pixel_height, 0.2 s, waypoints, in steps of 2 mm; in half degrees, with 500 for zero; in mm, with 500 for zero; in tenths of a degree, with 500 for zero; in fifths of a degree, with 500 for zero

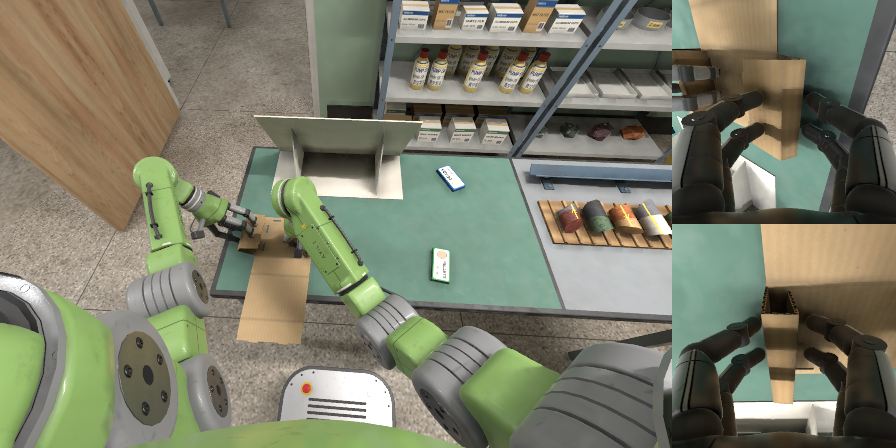R -80 714 394, 1 99 17, -100 0 5, 42, tips 18 -29 147, 18 29 147, -18 29 147, -18 -29 147. L -256 697 410, 54 84 -4, -84 54 5, 40, tips 18 28 147, 18 -28 146, -18 -29 147, -18 28 146. Base. Head 4 58. Camera 1595, 0 85 53, 100 0 0

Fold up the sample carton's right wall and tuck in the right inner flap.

R307240437500500498510t500500500i500510503m500500500r500499500 L243230449500500500501i500500500m500501499r500500500 B500500500
